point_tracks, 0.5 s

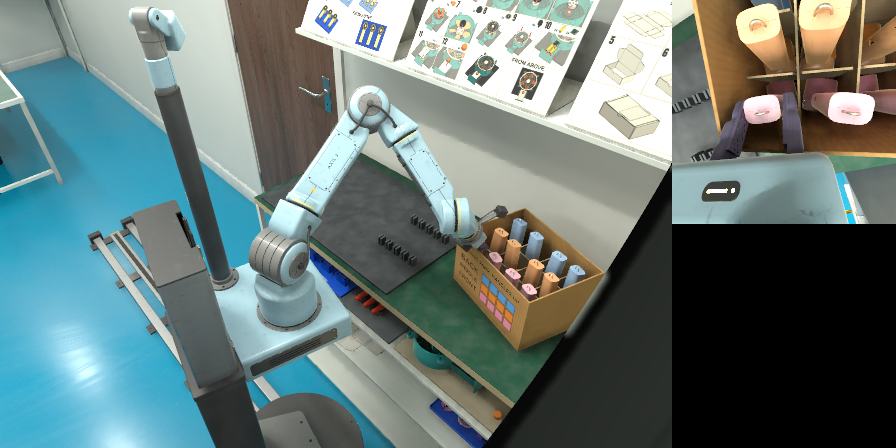R 389 57 1364, 56 39 73, 49 55 -68, 39. Base. Camera 1085, -7 -78 -63
0: (464.5, 226.9, 1.277)
1: (474.2, 238.2, 1.384)
2: (489.5, 251.1, 1.344)
base: (0.000, 0.000, 0.000)

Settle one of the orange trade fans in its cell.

0: (467.4, 214.9, 1.241)
1: (475.3, 227.2, 1.351)
2: (492.5, 240.5, 1.310)
